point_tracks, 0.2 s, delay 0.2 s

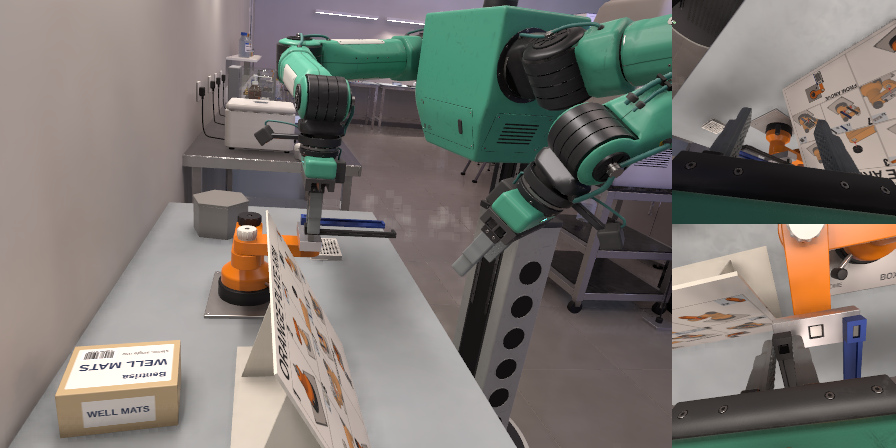R -40 -1 815, -9 94 33, -13 -34 93, 19. L 198 48 664, -43 66 61, -70 19 -69, 70. Base. Camera 515, 9 -94 -34
0: (317.7, 153.4, 0.776)
1: (312.9, 226.6, 0.797)
2: (311.0, 218.9, 0.834)
10: (535.9, 197.5, 0.591)
11: (460.0, 265.4, 0.633)
12: (492.0, 250.1, 0.695)
base: (0.000, 0.000, 0.000)

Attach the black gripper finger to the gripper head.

0: (317.7, 155.9, 0.777)
1: (312.4, 226.8, 0.808)
2: (311.4, 222.7, 0.827)
10: (535.7, 197.3, 0.591)
11: (460.0, 265.3, 0.633)
12: (491.8, 250.1, 0.695)
